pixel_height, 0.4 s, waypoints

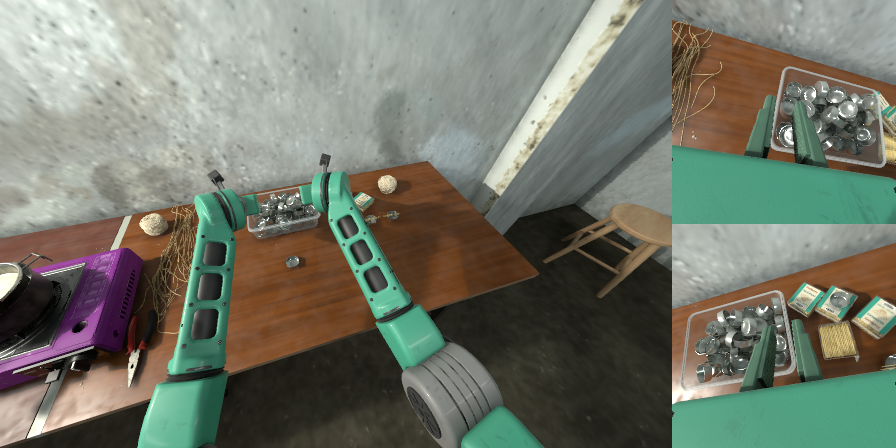R -62 457 536, -22 62 75, 96 0 28, 22. L -273 456 475, -23 62 75, 96 0 29, 22. Base. Head -17 49. Camera 532, 0 75 66, 100 0 0

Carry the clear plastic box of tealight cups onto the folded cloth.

R313197010500501500500 L247209011500501499500 B500500500
